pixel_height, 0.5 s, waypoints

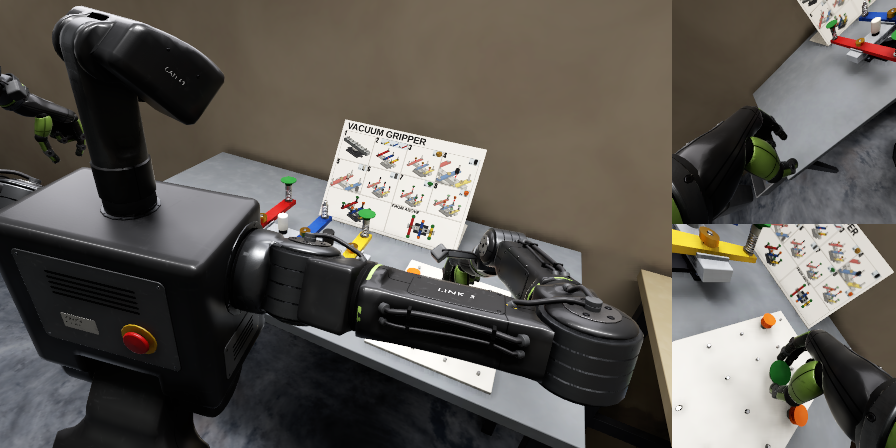R 291 589 682, 0 100 0, -3 0 100, 36, tips 16 21 125, 24 72 125, 6 72 125, -10 41 62, -21 39 56. L -567 394 859, 0 100 0, -56 0 -83, 20, tips 15 -22 124, 15 -71 125, 7 -44 74, -10 -40 66, -21 -39 60. Base. Camera 660, 3 53 85, 100 -6 0

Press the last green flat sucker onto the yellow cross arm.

R400259142500431500486t500505499i500498500m500498500r500500500l500500501 L066153266500500500499t499500500i500500500m500500500r500500500l500500500 B500500500
